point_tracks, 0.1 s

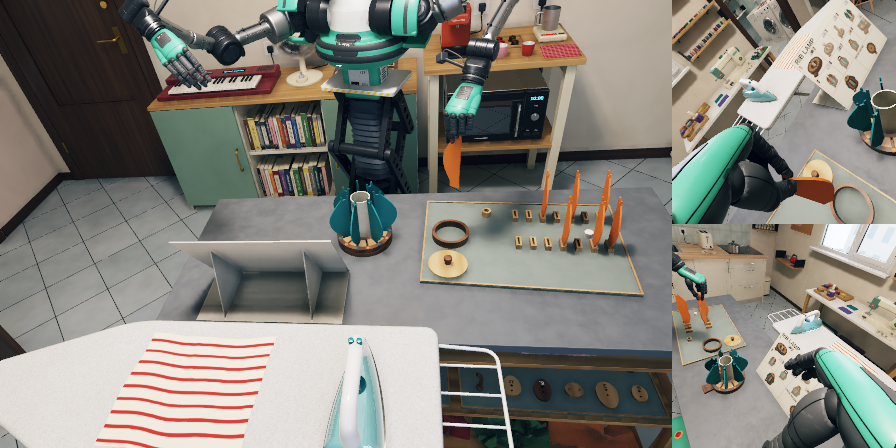R -363 -405 1230, 50 53 68, 45 52 -73, 96, tips 15 -12 123, 21 106 124, 4 106 125, -13 107 122, -28 104 102. L 311 -228 1202, 11 77 63, 60 -55 58, 0, tips 15 -39 125, 16 -54 126, 7 -44 67, -10 -41 60, -21 -40 54. Base. Camera 1764, -13 -76 -63
0: (166.4, 36.1, 1.148)
1: (195.1, 66.5, 1.272)
2: (205.0, 78.6, 1.188)
3: (0.015, -0.012, 0.123)
4: (0.021, 0.106, 0.124)
5: (0.004, 0.106, 0.125)
6: (-0.013, 0.107, 0.122)
7: (-0.028, 0.104, 0.102)
10: (455.7, 92.6, 1.126)
11: (454.9, 134.3, 1.207)
12: (451.5, 137.7, 1.196)
13: (0.015, -0.039, 0.125)
14: (0.016, -0.054, 0.126)
15: (0.007, -0.044, 0.067)
16: (-0.010, -0.041, 0.060)
17: (-0.021, -0.040, 0.054)
base: (0.000, 0.000, 0.000)

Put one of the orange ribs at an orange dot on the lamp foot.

0: (166.3, 36.2, 1.148)
1: (195.0, 66.6, 1.272)
2: (205.0, 78.7, 1.188)
10: (438.8, 91.8, 1.140)
11: (439.8, 133.3, 1.220)
12: (434.4, 136.1, 1.212)
13: (0.016, -0.045, 0.123)
14: (0.017, -0.047, 0.124)
